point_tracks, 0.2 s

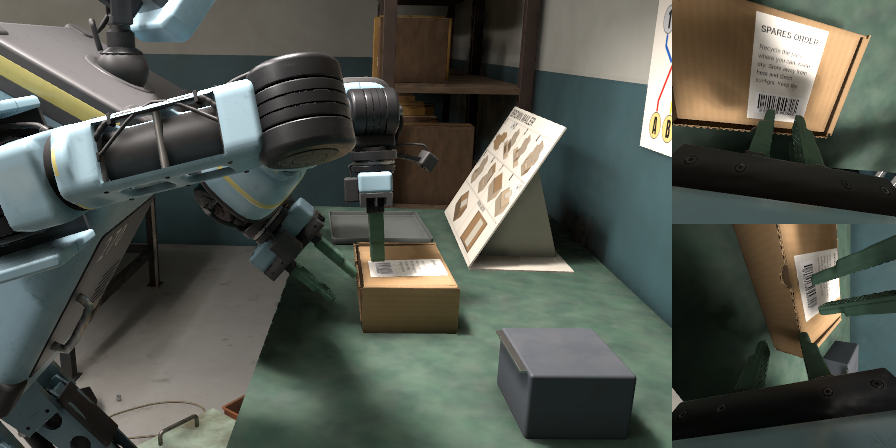R 4 83 954, 75 64 15, 66 -73 -21, 38. L 62 42 988, 5 99 12, -2 12 -99, 23. Base. Camera 1253, 1 -97 -26
0: (274.1, 227.5, 0.935)
1: (324.5, 294.0, 0.960)
2: (350.6, 265.9, 0.947)
10: (373.0, 170.9, 0.973)
11: (376.8, 253.0, 0.967)
12: (375.7, 248.2, 1.010)
base: (0.000, 0.000, 0.000)

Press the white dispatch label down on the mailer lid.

0: (278.6, 209.5, 0.902)
1: (321.3, 285.0, 0.929)
2: (355.0, 255.4, 0.916)
10: (369.2, 153.7, 1.006)
11: (373.5, 233.9, 0.988)
12: (372.1, 228.3, 1.053)
